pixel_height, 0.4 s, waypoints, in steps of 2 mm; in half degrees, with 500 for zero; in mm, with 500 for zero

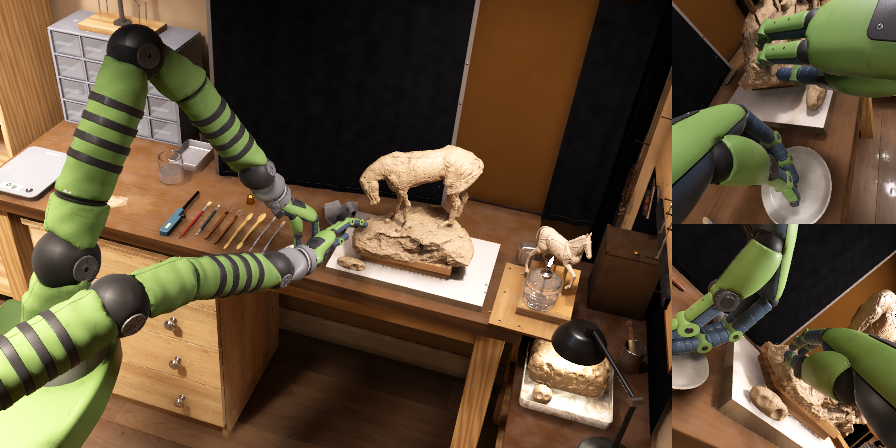R 76 1051 1276, 57 75 33, 33 -58 74, 24, tips 31 103 118, 25 139 132, 5 145 138. L -38 1072 1343, -6 100 -3, -91 -7 -40, 4, tips 15 -32 146, 23 -49 143, 6 -51 143. Camera 1895, 3 59 81, 100 -5 0

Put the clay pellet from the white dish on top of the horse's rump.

R344264422500500500499t500499500i499500500m500500499 L296250413500500500496t501491500i499505498m500503499
